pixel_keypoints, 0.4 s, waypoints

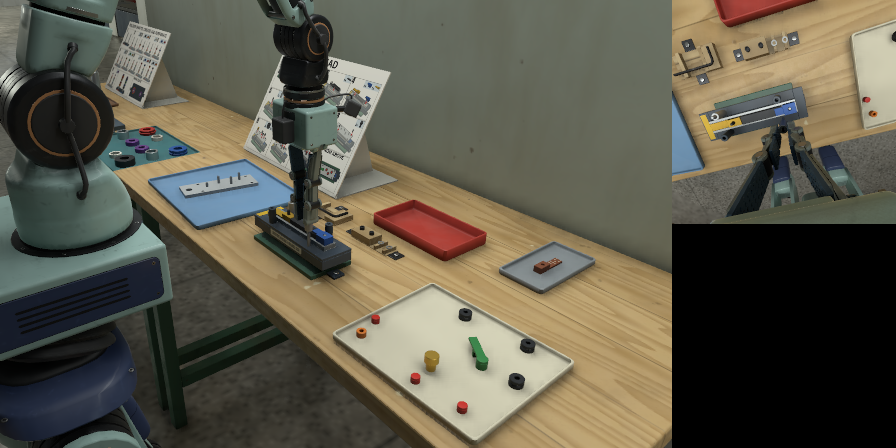R -50 -24 959, -1 89 45, 62 36 -70, 13. Base. Camera 522, 1 -90 -45

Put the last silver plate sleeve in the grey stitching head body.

R468402514465497511474505515 B500500500
